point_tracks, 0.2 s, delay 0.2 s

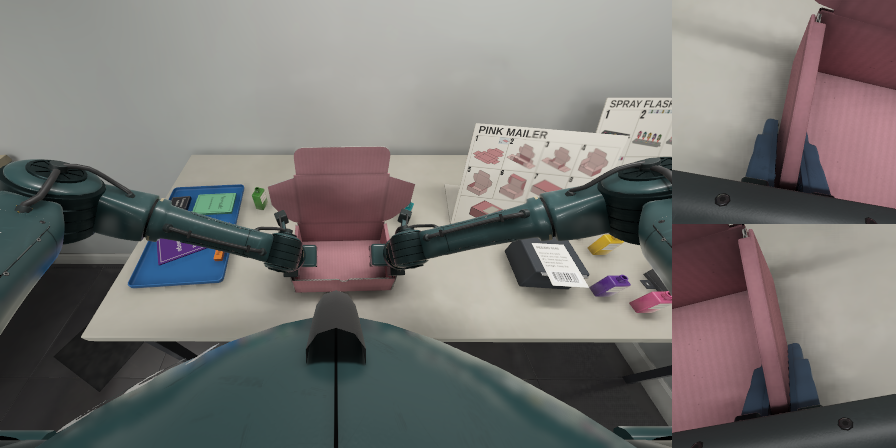R 131 91 678, -1 22 98, 100 -2 2, 10. L -100 92 675, -2 19 98, 100 -1 2, 13. Base. Head 0 50. Camera 597, 0 -64 -76
0: (396.5, 253.0, 0.561)
1: (379.6, 258.1, 0.677)
2: (390.9, 257.9, 0.678)
10: (289.4, 254.8, 0.557)
11: (302.9, 258.1, 0.675)
12: (290.2, 258.3, 0.675)
base: (0.000, 0.000, 0.000)
head: (0.000, 0.872)

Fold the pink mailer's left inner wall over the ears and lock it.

0: (400.1, 242.3, 0.527)
1: (376.8, 249.4, 0.643)
2: (398.6, 249.0, 0.644)
10: (287.1, 245.2, 0.523)
11: (313.6, 251.1, 0.641)
12: (276.7, 251.9, 0.639)
head: (0.002, 0.872)
